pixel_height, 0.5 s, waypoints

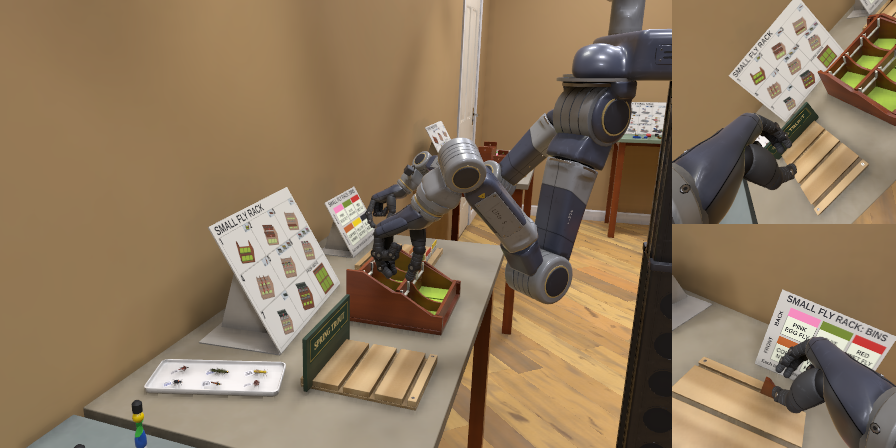R 133 479 1748, -18 94 -30, -93 -6 37, 20, tips 15 29 124, 24 64 125, 6 64 125, -10 41 66, -21 39 60. L 114 357 981, 0 100 0, 81 0 -59, 24, tips 15 -27 124, 23 -66 126, 7 -66 125, -10 -40 66, -22 -39 59. Base. Camera 576, 0 26 96, 100 0 0

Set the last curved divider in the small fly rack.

R377236057499501500499t500500500i500500500m500499500r500500500l501500500 L399270220500500500501t500501500i499499500r500500499l500500500 B500500500
